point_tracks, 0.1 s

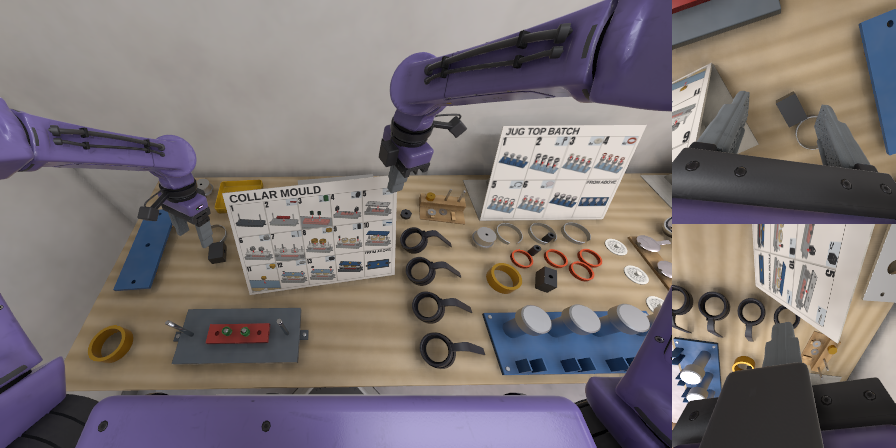R 127 -83 557, 0 57 82, -37 -76 53, 0. L -351 27 646, -12 75 65, -89 -36 26, 70. Base. Head 0 55. Camera 1520, 0 -57 -82
0: (407.4, 136.9, 0.459)
1: (396.9, 187.5, 0.552)
2: (392.3, 181.2, 0.563)
10: (180.8, 194.1, 0.569)
11: (180.2, 227.4, 0.658)
12: (207.4, 241.0, 0.634)
base: (0.000, 0.000, 0.000)
head: (0.000, 0.959)

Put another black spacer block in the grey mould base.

0: (407.3, 137.0, 0.459)
1: (396.8, 187.7, 0.552)
2: (392.2, 181.2, 0.563)
10: (178.8, 191.0, 0.587)
11: (175.9, 231.4, 0.659)
12: (209.5, 235.9, 0.651)
